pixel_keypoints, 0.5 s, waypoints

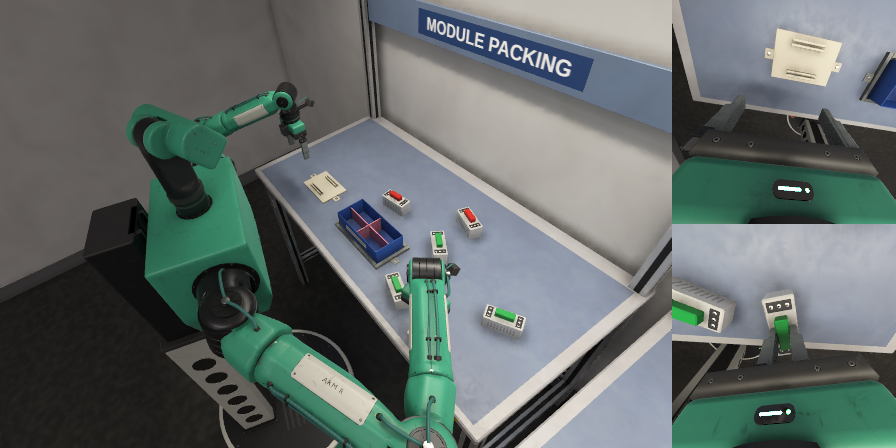R 229 251 986, 15 68 72, 71 43 -55, 17. L -138 -279 1402, 14 68 72, 52 56 -64, 110. Base. Camera 1844, -15 -68 -71

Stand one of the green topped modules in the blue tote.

R584563447579604446587608458 L455343500
